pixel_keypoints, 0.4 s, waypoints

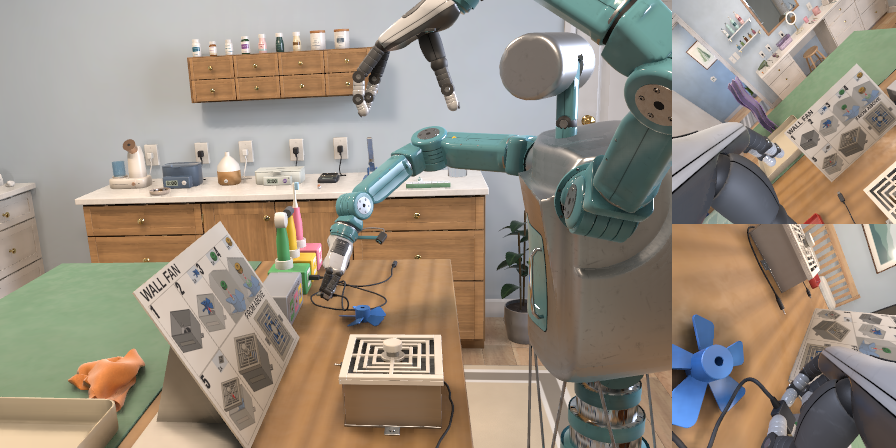R -20 167 1486, -29 91 31, -20 26 -94, 6, tips 18 32 107, 18 60 108, 7 45 63. L 96 -160 871, 5 97 25, 99 -2 -14, 96, tips 15 12 123, 21 -106 124, 4 -106 125. Base. Camera 580, -5 -97 -25

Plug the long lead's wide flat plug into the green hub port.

R489557491474626487472631491t501517490i504482488m500500500 L568179500 B500500500
